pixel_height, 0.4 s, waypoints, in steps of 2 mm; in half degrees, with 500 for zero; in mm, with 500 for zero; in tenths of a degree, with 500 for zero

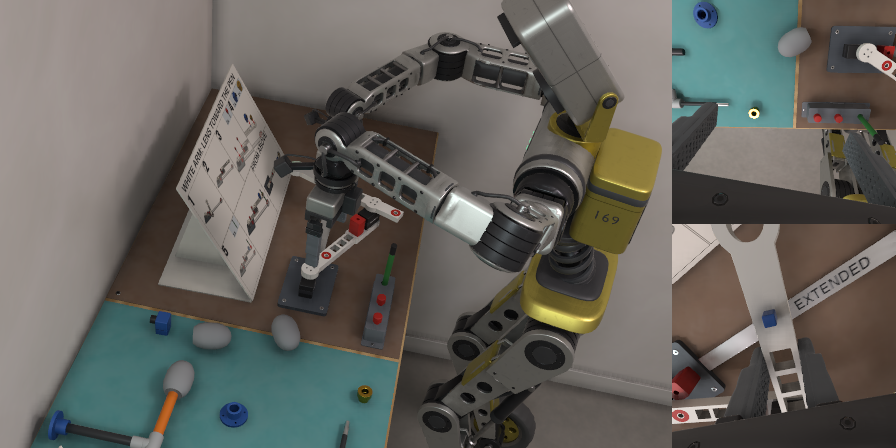R 130 1266 1479, 0 100 0, 51 0 86, 26. L 95 1054 1103, 0 100 0, 38 0 92, 110. Base. Camera 2219, 7 68 73, 99 -10 0

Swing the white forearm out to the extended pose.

R335175477500535500474 L326235582 B500500500
